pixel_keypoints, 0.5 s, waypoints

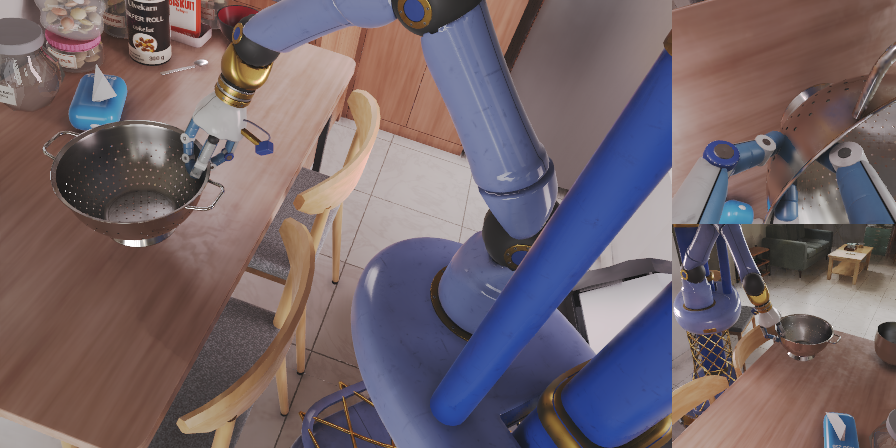R -237 -94 954, -48 71 51, -74 -3 -67, 0, tips 0 -7 146, 6 5 145, -4 6 146. Camera 815, 18 -68 -71

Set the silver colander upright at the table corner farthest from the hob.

R347409406337498426300495393t500529480i468479467m531478466
